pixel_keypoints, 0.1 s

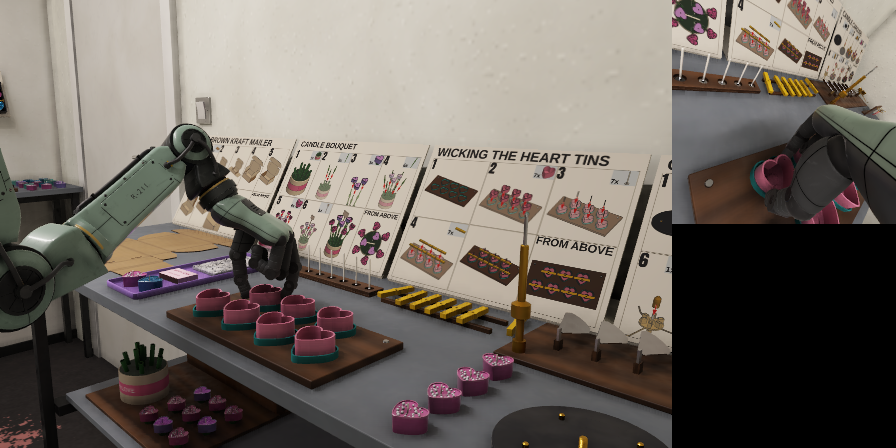R -115 109 966, 0 98 18, 99 2 -14, 30, tips 18 21 149, 19 88 150, 8 54 76, -13 51 67. Base. Camera 329, 0 -98 -19

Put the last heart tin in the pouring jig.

R429491500417595500444597500t500499500i500501500m500500501r500500500 B500500500
